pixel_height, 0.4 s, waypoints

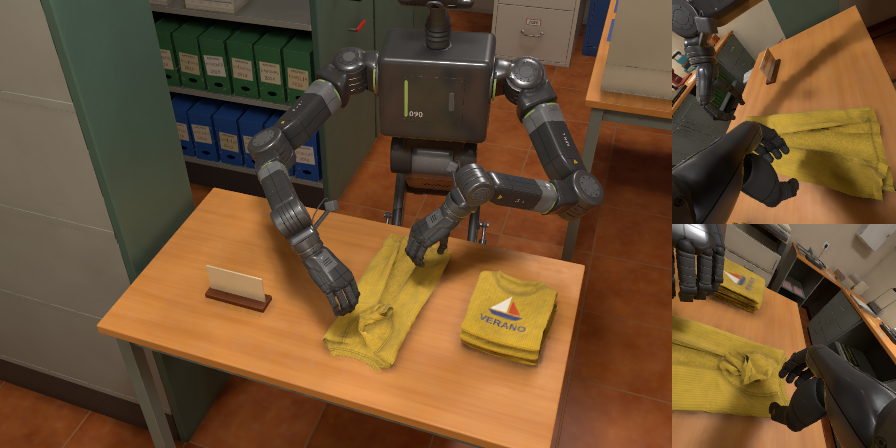R -45 1154 1136, 6 100 5, 72 -1 -70, 37, tips 15 21 124, 21 73 125, 4 73 125, -13 74 122, -28 76 109. L 164 1146 1270, 8 99 8, 98 -9 18, 37, tips 15 -21 124, 21 -73 125, 4 -73 125, -12 -74 122, -28 -76 109. Base. Camera 1260, -3 64 77, 100 5 0

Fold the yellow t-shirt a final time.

R330302112507555495499t500500500i500500500m500500500r500500500l500500500 L418282120506452508500t500500500i500500500m500500500r500500500l500500500
